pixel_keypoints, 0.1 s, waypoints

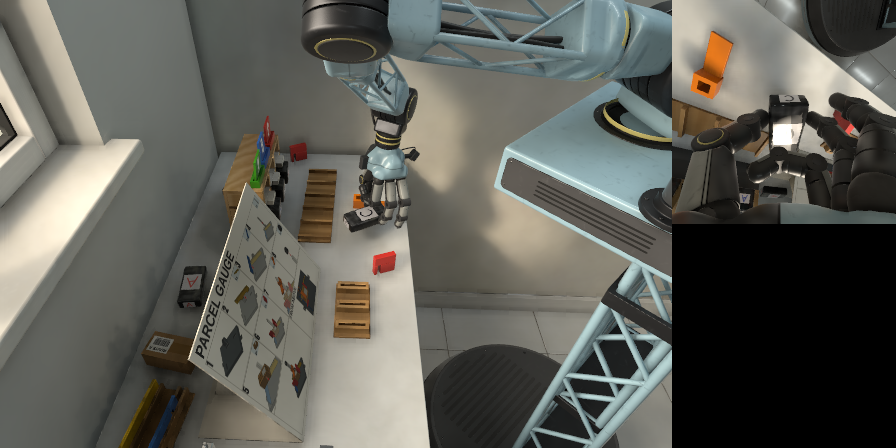R 101 -42 1172, -11 82 55, 44 54 -72, 48, tips 0 -32 176, 30 67 179, 0 40 182, -30 -25 119. Base. Camera 840, 0 -74 -67

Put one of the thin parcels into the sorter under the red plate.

R541402502529456498538472506t500512497i500500500m500483497r500500500 B500500500
